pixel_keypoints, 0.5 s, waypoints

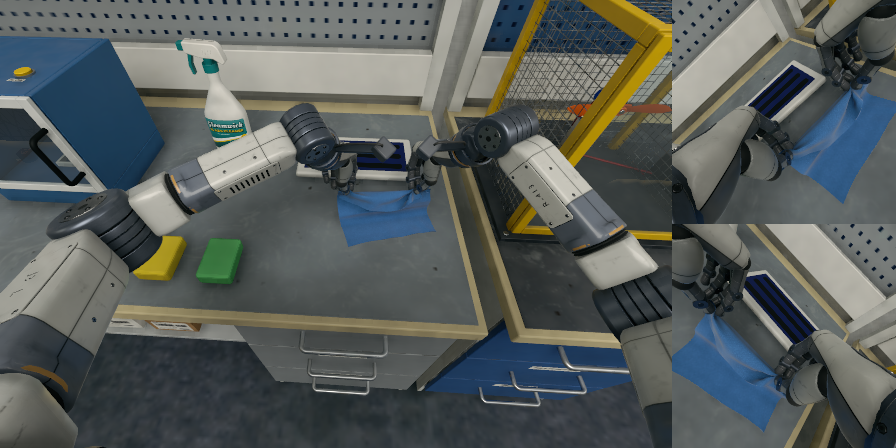R 166 -75 608, -9 64 76, -31 -74 59, 0, tips 16 43 122, 21 56 124, 4 58 124, -12 53 122, -28 56 109. L 20 -71 603, 8 64 76, -27 75 -60, 0, tips 16 -45 121, 22 -58 125, 4 -56 124, -12 -53 121, -28 -55 109. Camera 1338, 0 -62 -78

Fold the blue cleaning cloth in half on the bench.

R594374551578450545574440544t501505498i500495498m500498499r500500500l500500500 L504377550507454543509444542t500495498i499507498m500501499r500500500l500500500
